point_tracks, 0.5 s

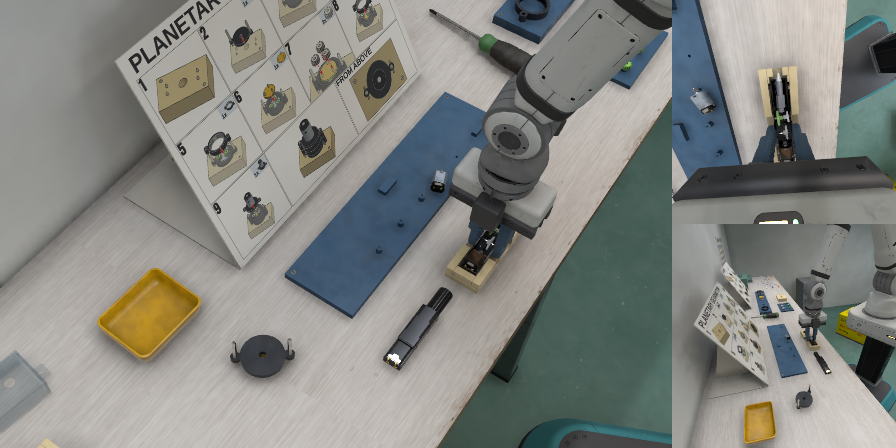R 187 20 1140, -3 59 81, 82 48 -31, 23. Base. Camera 955, 3 -59 -81
0: (505.1, 178.4, 1.043)
1: (472.2, 231.0, 1.147)
2: (502.4, 247.9, 1.134)
base: (0.000, 0.000, 0.000)

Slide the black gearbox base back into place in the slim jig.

0: (504.8, 179.7, 1.045)
1: (466.8, 229.2, 1.151)
2: (507.5, 252.0, 1.133)
